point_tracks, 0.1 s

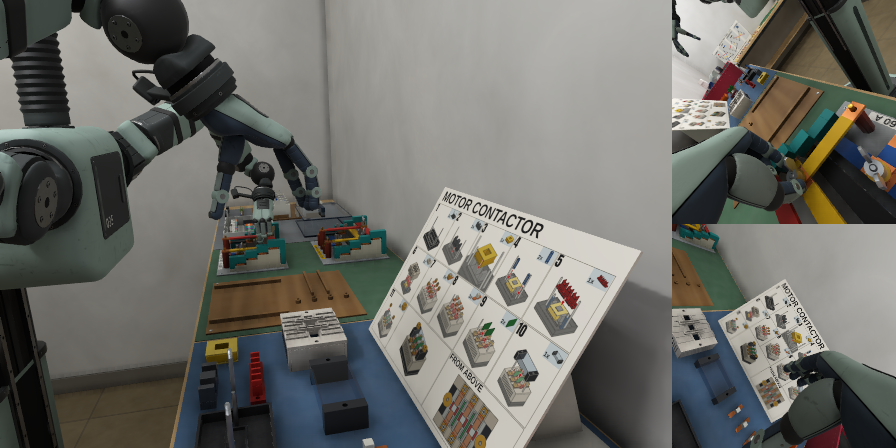R -79 -21 488, 3 97 23, 89 -13 44, 81, tips 13 -10 103, 18 89 104, 3 90 105, -11 90 102. L -206 49 1249, 3 97 22, -13 -22 97, 5, tips 13 -27 105, 13 -52 106, 5 -36 62, -8 -34 55. Base. Camera 394, -4 -97 -23
0: (253.4, 87.5, 0.460)
1: (214.8, 209.2, 0.466)
2: (304.6, 198.4, 0.510)
3: (0.013, -0.010, 0.103)
4: (0.018, 0.089, 0.104)
5: (0.003, 0.090, 0.105)
6: (-0.011, 0.090, 0.102)
10: (257.3, 197.7, 1.223)
11: (260.3, 239.5, 1.261)
12: (260.0, 241.8, 1.238)
13: (0.013, -0.027, 0.105)
14: (0.013, -0.052, 0.106)
15: (0.005, -0.036, 0.062)
16: (-0.008, -0.034, 0.055)
base: (0.000, 0.000, 0.000)

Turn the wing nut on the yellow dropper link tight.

0: (254.4, 87.8, 0.460)
1: (215.7, 209.5, 0.466)
2: (305.4, 198.6, 0.510)
10: (257.9, 197.6, 1.223)
11: (262.4, 239.6, 1.259)
12: (258.9, 241.4, 1.241)
13: (0.013, -0.039, 0.101)
14: (0.015, -0.041, 0.102)
15: (0.005, -0.036, 0.059)
16: (-0.008, -0.034, 0.053)
